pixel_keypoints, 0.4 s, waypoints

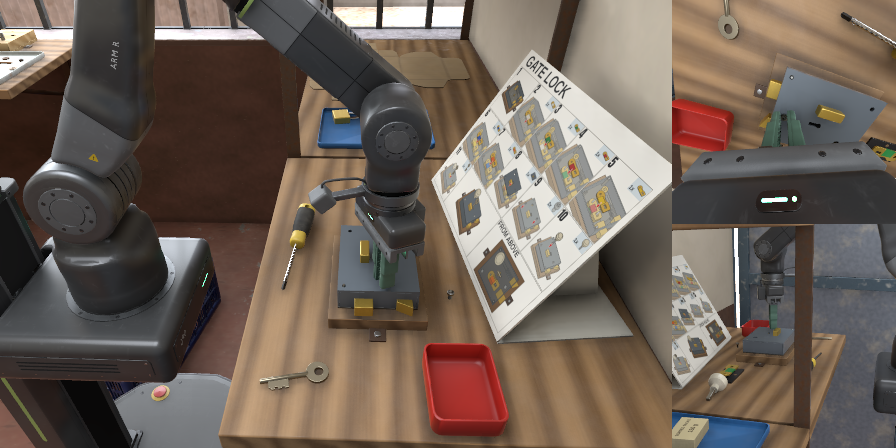R 67 71 680, 1 80 60, -35 -56 75, 9. Camera 537, -1 -80 -60

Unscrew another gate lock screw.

R552469500554576513540573488
